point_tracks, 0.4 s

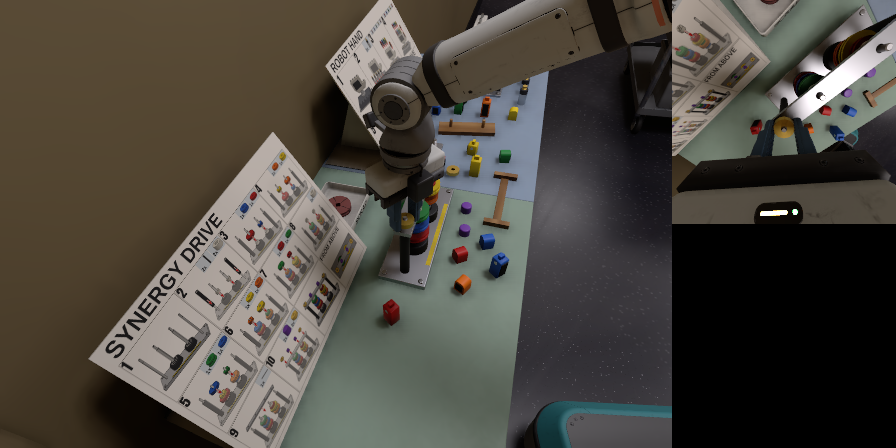R 112 -10 648, 12 67 73, 84 -46 28, 27. Camera 638, -12 -67 -73
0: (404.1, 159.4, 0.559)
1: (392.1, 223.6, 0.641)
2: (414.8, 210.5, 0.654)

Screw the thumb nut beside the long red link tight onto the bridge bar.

0: (404.5, 160.4, 0.558)
1: (398.3, 216.6, 0.650)
2: (410.2, 219.1, 0.643)
